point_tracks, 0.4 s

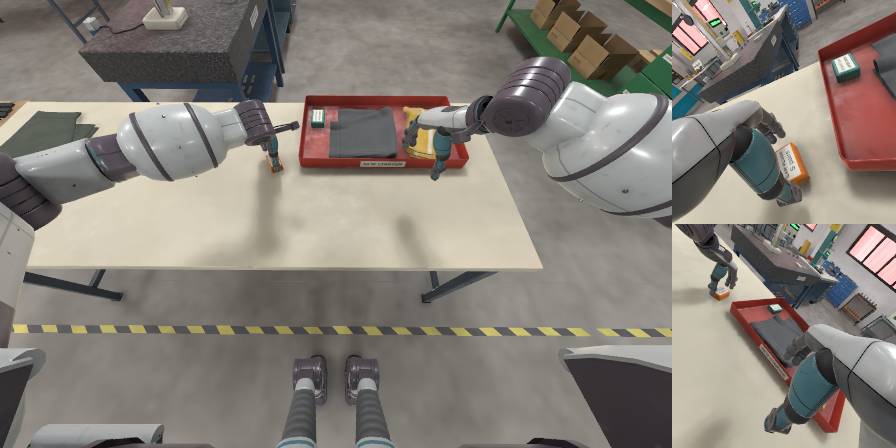R 225 -175 587, 0 47 89, -41 -80 43, 100, tips 21 -3 153, 30 118 155, 6 118 154. L -225 -241 792, 0 46 89, 40 81 -42, 89, tips 21 -4 154, 30 -113 155, 6 -112 155. Base. Head 0 62. Camera 633, 0 -47 -88
0: (439.4, 115.7, 0.481)
1: (434.5, 172.7, 0.562)
2: (408.0, 141.5, 0.613)
3: (0.021, -0.003, 0.153)
4: (0.030, 0.118, 0.155)
5: (0.006, 0.118, 0.154)
10: (261.5, 126.0, 0.685)
11: (275.8, 165.6, 0.769)
12: (267.2, 144.6, 0.815)
13: (0.021, -0.004, 0.154)
14: (0.030, -0.113, 0.155)
15: (0.006, -0.112, 0.155)
base: (0.000, 0.000, 0.000)
head: (0.001, 1.083)

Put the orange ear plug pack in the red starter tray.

3: (0.021, -0.002, 0.153)
5: (0.006, 0.119, 0.154)
10: (263.2, 131.1, 0.701)
11: (276.8, 168.2, 0.787)
12: (268.8, 149.6, 0.828)
13: (0.021, -0.008, 0.153)
14: (0.030, -0.110, 0.155)
15: (0.006, -0.109, 0.154)
head: (-0.001, 1.082)
